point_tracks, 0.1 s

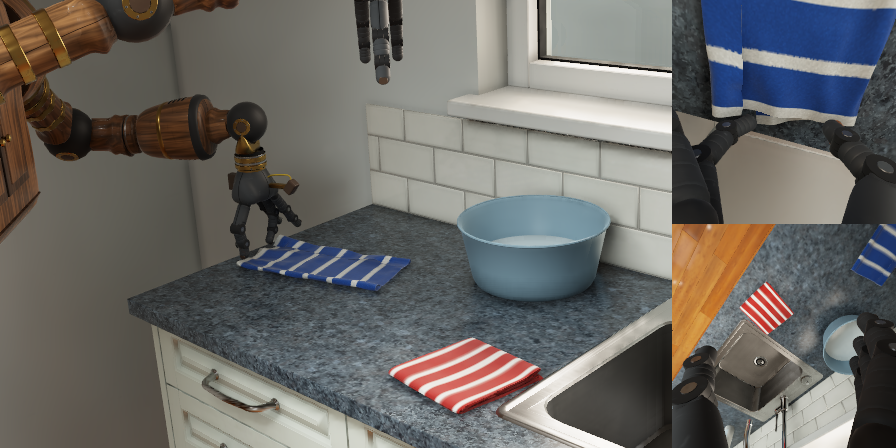R 62 -221 1412, 8 94 34, 3 -34 94, 126, tips 0 -75 145, 23 74 147, 0 74 147, -23 74 147. L -147 33 1994, 7 94 32, -52 31 -79, 63, tips 0 47 145, 23 -100 131, 0 -34 147, -23 -100 131. Camera 718, -8 -94 -34
0: (375.4, -30.8, 1.372)
1: (381.8, 70.6, 1.343)
2: (380.1, 49.8, 1.481)
3: (0.000, -0.075, 0.145)
4: (0.023, 0.074, 0.147)
5: (0.000, 0.074, 0.147)
6: (-0.023, 0.074, 0.147)
10: (251.7, 180.4, 1.955)
11: (245.0, 247.6, 1.961)
12: (270.3, 233.5, 2.027)
13: (0.000, 0.047, 0.145)
14: (0.023, -0.100, 0.131)
15: (0.000, -0.034, 0.147)
16: (-0.023, -0.100, 0.131)

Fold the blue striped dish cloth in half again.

0: (375.8, -30.5, 1.372)
1: (382.2, 70.9, 1.343)
2: (380.6, 50.1, 1.481)
10: (248.3, 181.9, 1.950)
11: (242.4, 248.5, 1.959)
12: (265.3, 236.2, 2.017)
13: (0.000, 0.037, 0.145)
14: (0.023, -0.103, 0.128)
15: (0.000, -0.033, 0.147)
16: (-0.023, -0.104, 0.128)
